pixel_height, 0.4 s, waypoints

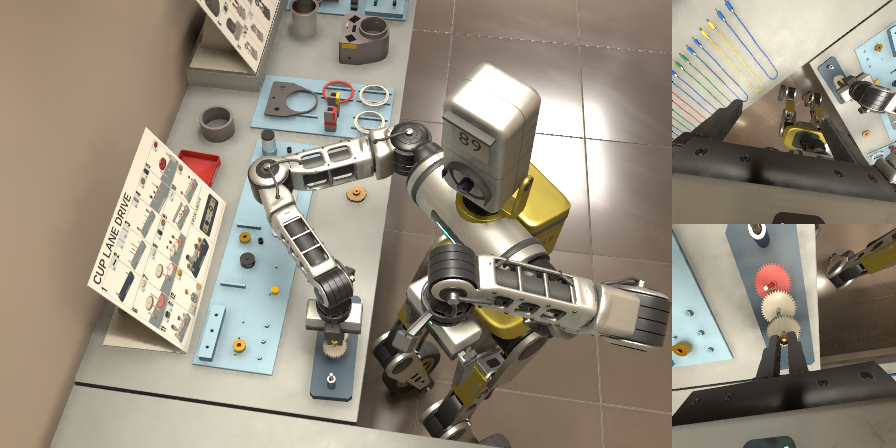R -15 1396 713, 0 100 0, 100 0 -10, 12. L 142 1008 501, 0 100 0, -52 0 85, 110. Base. Camera 1482, -1 81 59, 100 1 0

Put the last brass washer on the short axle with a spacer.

R334338083500500500489 L435345474 B500500500
